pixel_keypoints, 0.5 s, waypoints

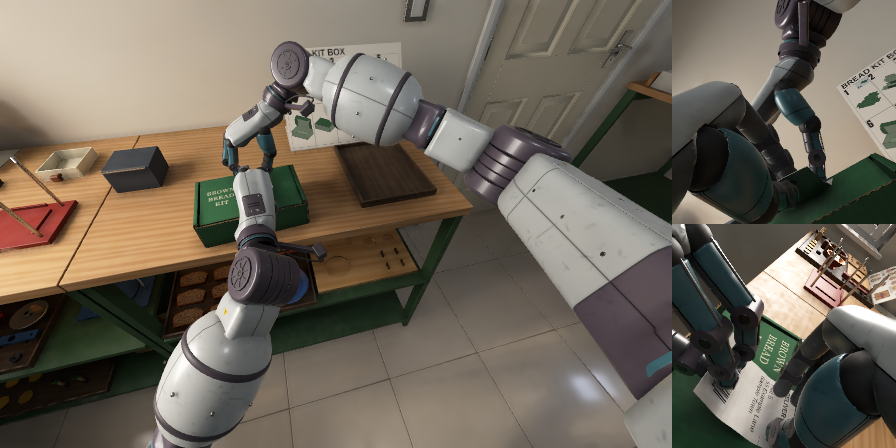R -201 -124 633, -8 70 71, -95 16 -27, 23, tips 21 36 153, 30 80 155, 6 80 154. L -174 -77 577, -28 -20 94, 19 95 26, 0, tips 22 -49 152, 30 -65 154, 6 -66 153. Base. Camera 1324, 0 -68 -73

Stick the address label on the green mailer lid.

R406358503428424504407429505t500499500i500500500m500500500 L422455501t502492498i499507497m501503499 B500500500
